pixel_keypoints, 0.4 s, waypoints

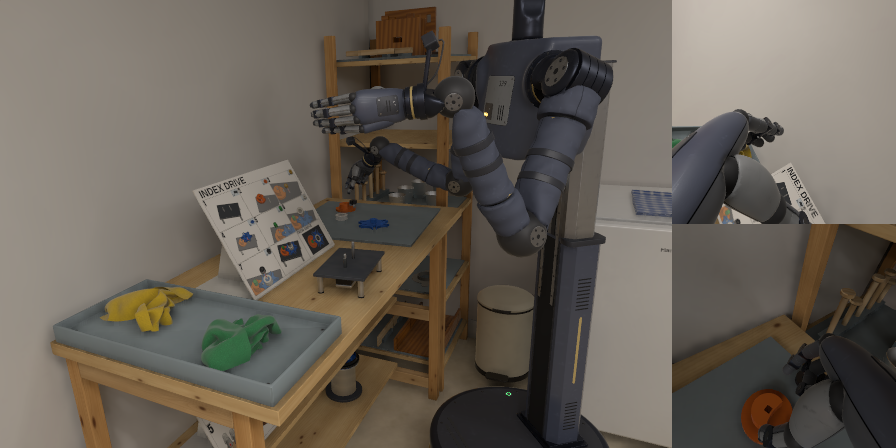R 46 -135 1884, -43 88 22, -10 -29 95, 41, tips 15 9 125, 15 85 126, 6 43 74, -10 40 66, -21 39 60. L 8 -235 980, -61 -12 78, 78 -26 57, 96, tips 15 12 123, 21 -106 124, 4 -106 125, -13 -107 122, -28 -104 102. Base. Camera 1375, -5 -95 -30

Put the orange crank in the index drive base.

R523426510510471513508466507t500500500i500500500m500500500r500500500l500500500 L544313500 B500500500
